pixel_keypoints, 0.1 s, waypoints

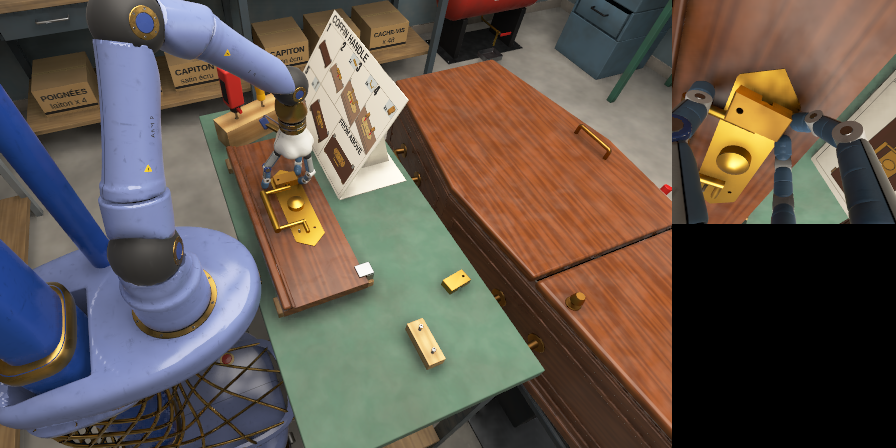R -98 -119 1032, -3 61 79, 93 -28 25, 58, tips 0 -78 147, 14 7 145, -15 7 146. Base. Camera 809, 2 -61 -79

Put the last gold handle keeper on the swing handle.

R474369459461432464489421463t500500500i501501501m500501501 B500501500
